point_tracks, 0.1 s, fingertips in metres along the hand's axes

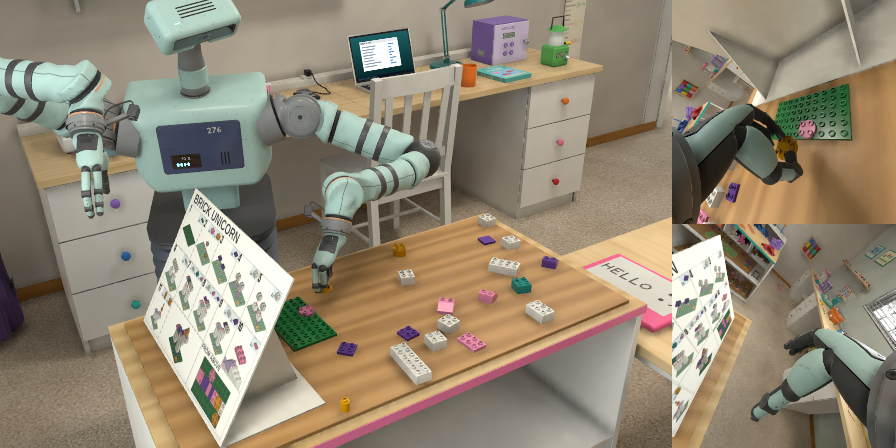R -406 -42 1158, 4 91 42, 14 41 -90, 81, tips 13 -10 103, 18 89 104, 3 89 105. L -27 133 1384, 0 89 45, 29 -43 85, 13, tips 15 -21 91, 14 -56 92, 5 -38 54. Base. Camera 797, -4 -89 -45
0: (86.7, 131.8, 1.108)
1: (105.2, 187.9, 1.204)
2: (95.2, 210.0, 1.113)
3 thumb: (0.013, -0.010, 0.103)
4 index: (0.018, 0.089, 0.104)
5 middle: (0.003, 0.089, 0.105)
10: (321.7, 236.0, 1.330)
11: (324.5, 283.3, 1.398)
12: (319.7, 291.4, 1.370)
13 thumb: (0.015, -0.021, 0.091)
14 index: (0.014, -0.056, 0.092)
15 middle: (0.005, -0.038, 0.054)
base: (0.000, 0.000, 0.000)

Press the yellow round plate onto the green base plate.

0: (86.4, 131.8, 1.108)
1: (105.0, 187.9, 1.204)
2: (95.1, 210.0, 1.113)
10: (310.0, 249.2, 1.285)
11: (311.9, 299.3, 1.346)
12: (309.1, 304.6, 1.329)
13 thumb: (0.014, -0.025, 0.089)
14 index: (0.016, -0.051, 0.090)
